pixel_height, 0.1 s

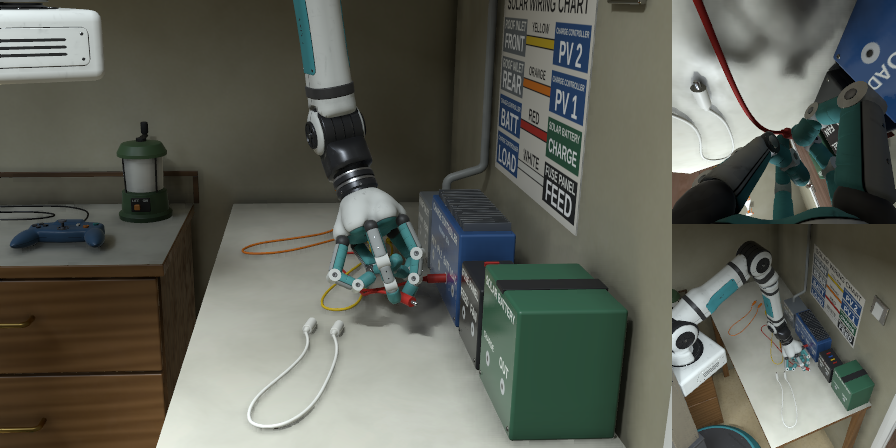R 81 388 1001, 32 82 -48, 47 -58 -67, 26, tips 0 28 100, 26 -8 108, 12 12 145, -12 13 146, -25 -8 109. Base. Camera 456, 0 28 96, 100 0 0

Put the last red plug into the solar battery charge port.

R395289084500478500485i500500500m488497495r512499496l501500500 B500500500
